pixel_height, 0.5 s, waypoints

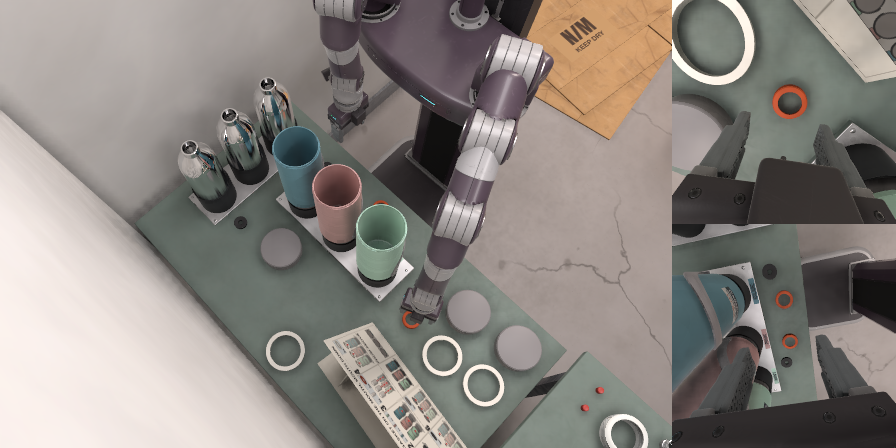R -15 1257 730, 0 100 0, 72 0 70, 66. L 163 1491 293, -1 100 -3, -92 0 38, 70. Base. Camera 1574, -4 94 35, 100 4 0

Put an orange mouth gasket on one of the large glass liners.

R348160115500499500500 L412315049503501499500 B500500500
